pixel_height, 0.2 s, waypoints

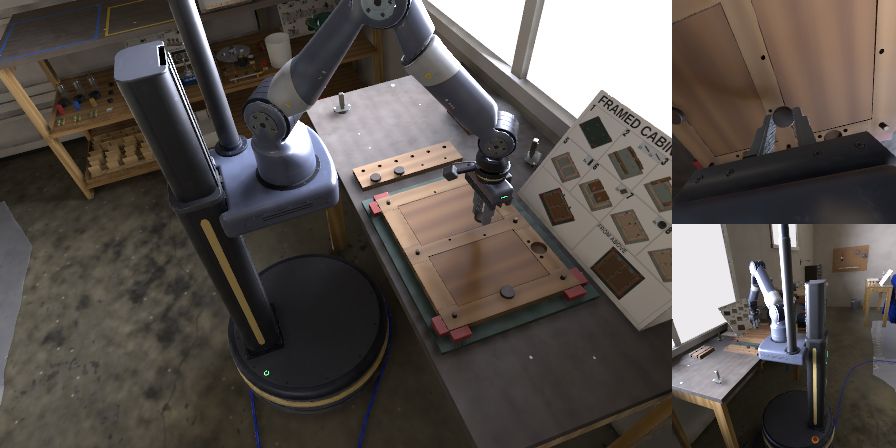R 257 768 697, 0 100 0, -31 0 95, 28. Base. Camera 846, -8 74 67, 99 10 0

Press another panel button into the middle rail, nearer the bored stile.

R486223066499500500472
